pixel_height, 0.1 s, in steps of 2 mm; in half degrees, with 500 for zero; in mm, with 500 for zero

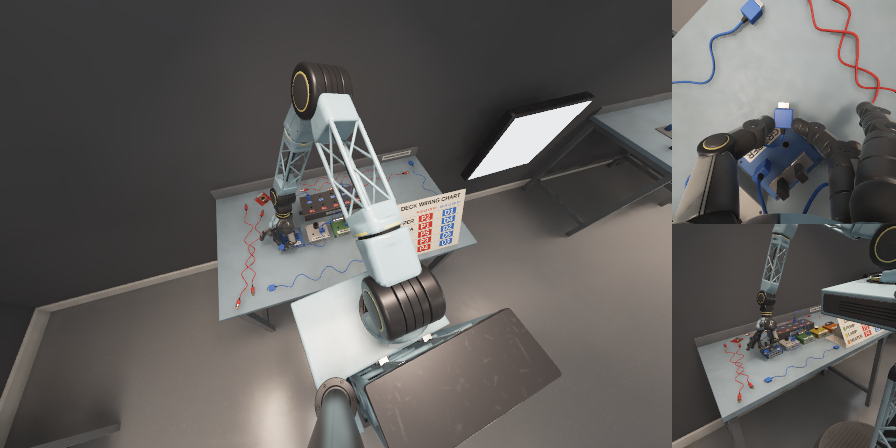R -259 969 495, -16 94 -30, -87 1 49, 21, tips 0 -24 176, 30 101 173, 0 20 178, -30 103 172. Camera 1890, 0 85 53, 100 0 0

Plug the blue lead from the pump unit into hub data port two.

R282242460500499500485t500504499i500497502m500494499r500496502
